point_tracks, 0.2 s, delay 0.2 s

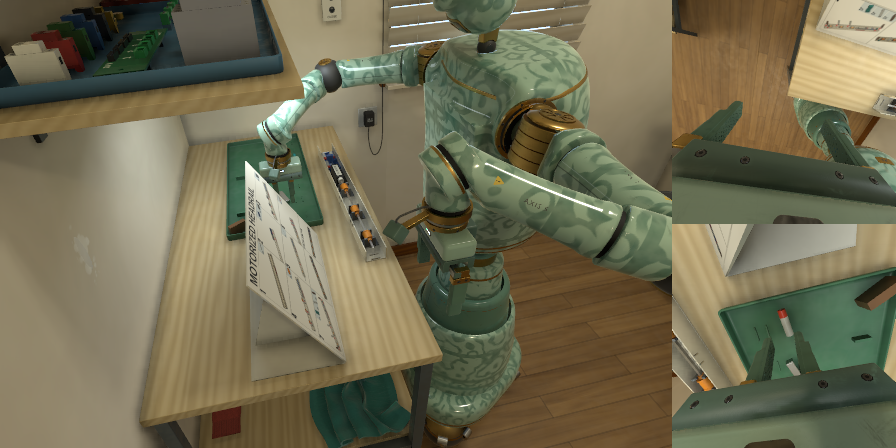R -146 -72 1181, 6 79 61, -98 17 -13, 29. L 165 91 662, 6 79 61, -20 -58 79, 110. Base. Camera 735, -6 -79 -61
0: (278.5, 161.6, 1.108)
1: (292.9, 196.8, 1.185)
2: (276.2, 199.6, 1.178)
10: (444.1, 220.0, 0.590)
11: (421.8, 253.3, 0.714)
12: (454.1, 309.1, 0.611)
base: (0.000, 0.000, 0.000)

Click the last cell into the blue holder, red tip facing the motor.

0: (276.7, 163.5, 1.101)
1: (291.0, 198.2, 1.180)
2: (274.4, 202.0, 1.170)
10: (444.2, 220.0, 0.590)
11: (421.9, 253.3, 0.713)
12: (454.1, 309.2, 0.611)
